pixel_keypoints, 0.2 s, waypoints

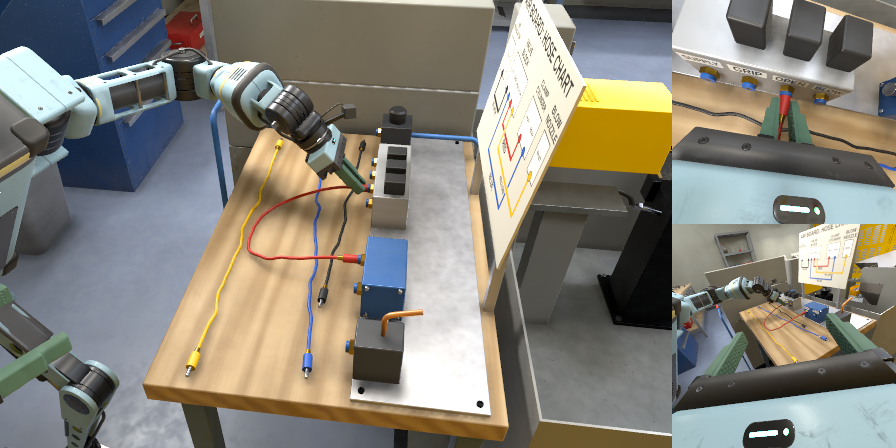R -323 101 572, 60 -44 66, 80 33 -50, 110. L 46 -80 1117, 64 64 42, -12 62 -77, 13. Base. Camera 700, 1 -78 -63

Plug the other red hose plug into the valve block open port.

R102754500 L482377500518451492521428507 B500500500
